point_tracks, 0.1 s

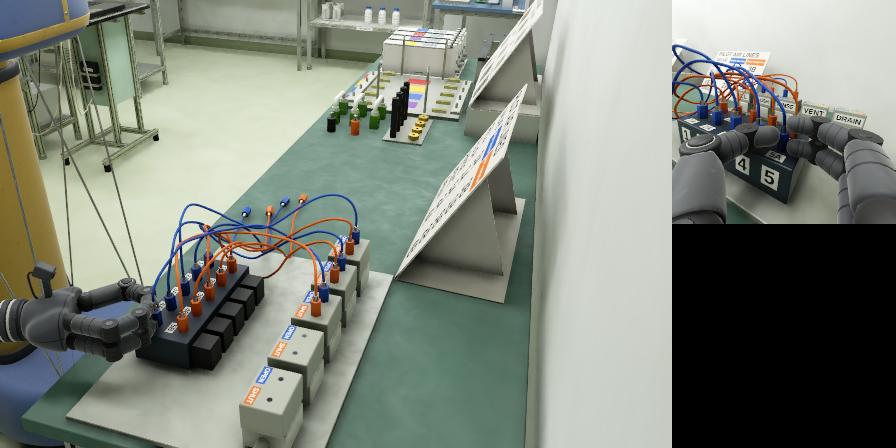R -257 125 866, 99 -5 12, 13 44 -89, 7, tips 0 -16 157, 15 12 159, -15 14 159. Camera 622, 2 -87 -49
0: (67.9, 316.0, 0.852)
1: (156.7, 305.3, 0.878)
2: (154.1, 316.0, 0.854)
3: (0.000, -0.016, 0.157)
4: (0.015, 0.012, 0.159)
5: (-0.015, 0.014, 0.159)

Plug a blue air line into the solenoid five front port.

0: (67.1, 316.7, 0.852)
1: (156.8, 302.1, 0.887)
2: (152.3, 320.8, 0.845)
3: (0.000, -0.025, 0.160)
4: (0.015, 0.024, 0.160)
5: (-0.015, 0.025, 0.160)
